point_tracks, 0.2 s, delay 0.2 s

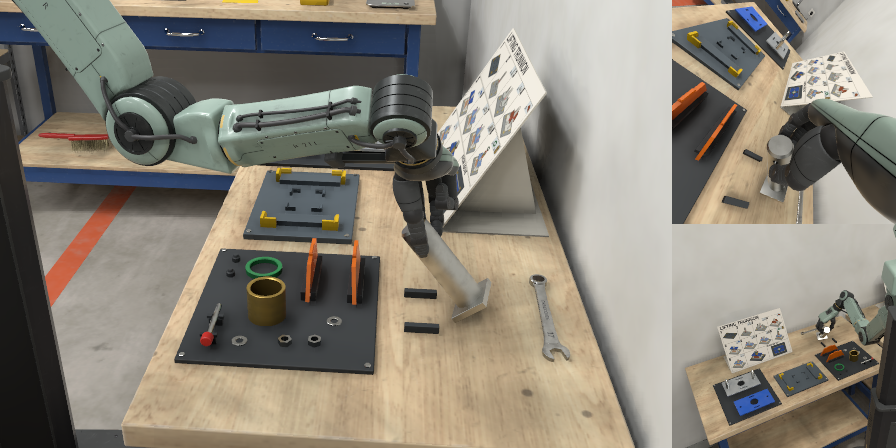R 130 16 1116, 17 89 42, 25 -46 85, 36, tips 20 28 149, 31 84 150, 8 82 150, -13 52 68. Base. Camera 1512, 1 -88 -47
0: (413.8, 157.8, 1.065)
1: (421.4, 243.5, 1.092)
2: (427.4, 225.5, 1.140)
3: (0.020, 0.028, 0.149)
4: (0.031, 0.084, 0.150)
5: (0.008, 0.082, 0.150)
6: (-0.013, 0.052, 0.068)
base: (0.000, 0.000, 0.000)

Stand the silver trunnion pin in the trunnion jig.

0: (423.0, 155.8, 1.059)
1: (430.5, 239.4, 1.093)
2: (434.7, 226.0, 1.128)
3: (0.021, 0.051, 0.143)
4: (0.030, 0.072, 0.147)
5: (0.007, 0.073, 0.147)
